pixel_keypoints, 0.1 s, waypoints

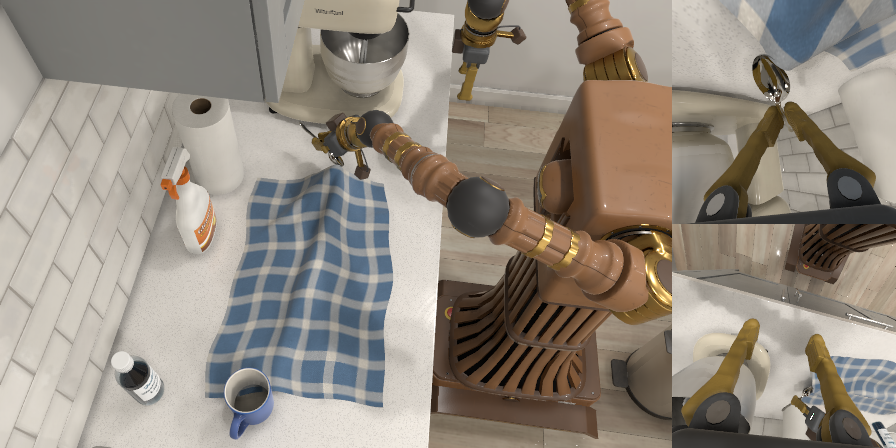R 276 -304 1269, -1 51 86, -14 85 -51, 60. L -32 -182 1315, -51 -1 86, -67 64 -39, 4. Camera 1118, 0 -51 -86

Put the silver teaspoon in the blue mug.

R640219500629265500628306500 L517370499483373496488367494
